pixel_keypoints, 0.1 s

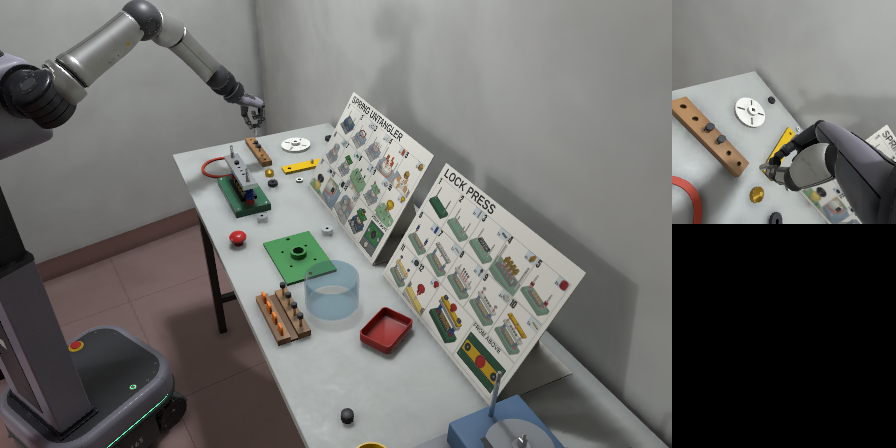R -242 -297 1755, 3 81 58, 91 -27 32, 3, tips 13 27 105, 13 50 106, 6 37 57, -8 35 51. Base. Camera 887, -2 -82 -57

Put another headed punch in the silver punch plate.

R406303459409362462413361461t500506499i501494498m500500500r500500500 B500500500
